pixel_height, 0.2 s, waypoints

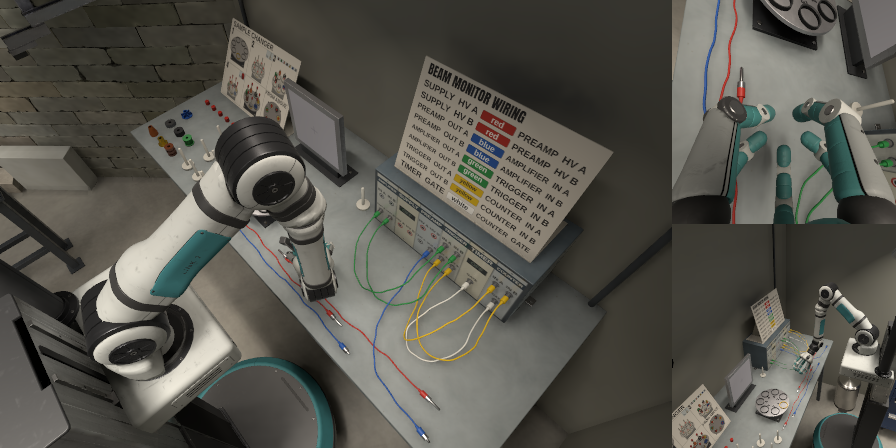R -136 968 569, -18 68 71, 97 24 2, 42, tips 0 -29 146, 28 -9 146, 17 23 146, -17 23 146, -28 -9 147. Base. Camera 1064, -6 82 56, 100 7 0

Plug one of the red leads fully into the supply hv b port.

R305256084500481502499t500500500i500500500m500500500r500500500l500500500
